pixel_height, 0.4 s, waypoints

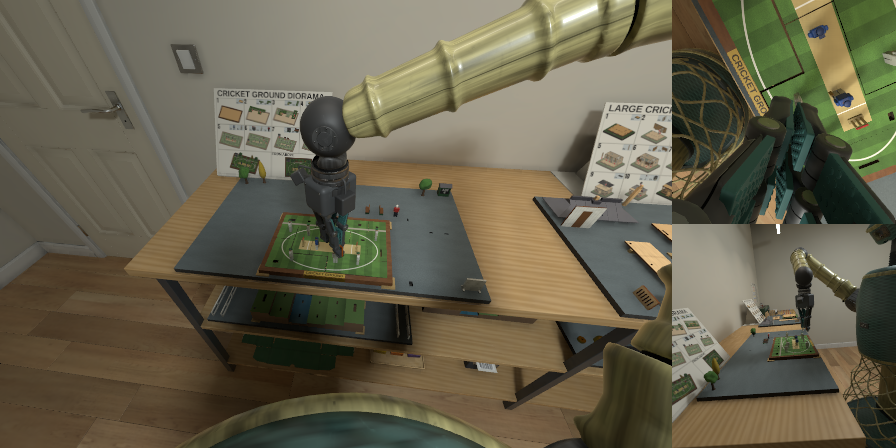R -8 381 384, 1 100 0, 75 -1 66, 2. Base. Head -7 42. Camera 511, 0 67 74, 100 0 0

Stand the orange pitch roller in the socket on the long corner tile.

R277228140500438501498 B500500500 E500500
